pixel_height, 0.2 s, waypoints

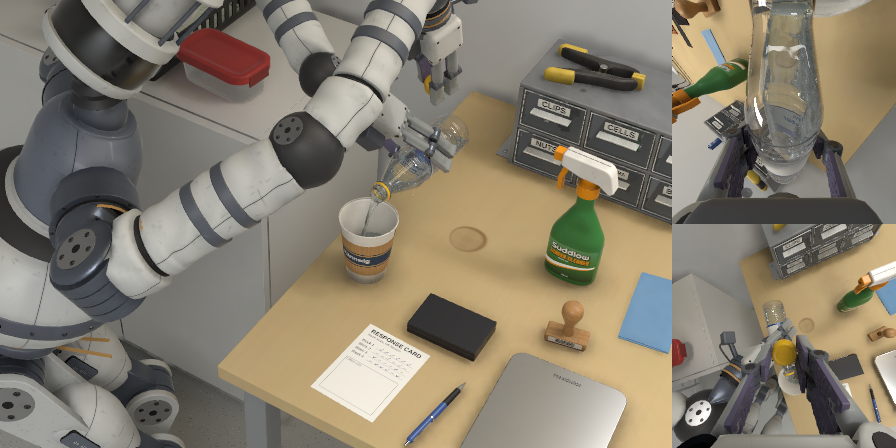R 152 863 1256, 16 93 33, 61 17 -78, 30. L 160 1052 1316, 71 70 6, -63 60 48, 57. Camera 1186, 1 67 74, 100 -2 0

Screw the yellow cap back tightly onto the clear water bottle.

R434078322500500500491 L426165120489500508491
